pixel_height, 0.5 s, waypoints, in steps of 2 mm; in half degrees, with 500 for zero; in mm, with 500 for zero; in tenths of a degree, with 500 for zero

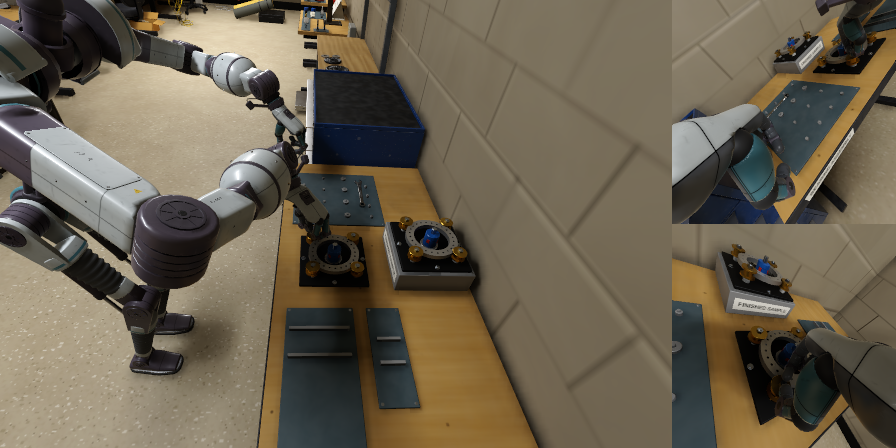R -14 703 729, 2 100 0, 74 -1 -68, 0, tips 24 43 133, 28 70 135, 8 56 79. L -117 649 1124, 0 100 0, -93 0 37, 9, tips 24 -37 133, 27 -79 135, 8 -54 93. Base. Camera 1554, 6 66 75, 100 -8 0

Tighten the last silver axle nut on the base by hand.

R312234425499465501503t500498500i500503500m500500500 L291151452500500500499t500501500i500500500m500500500 B500500500
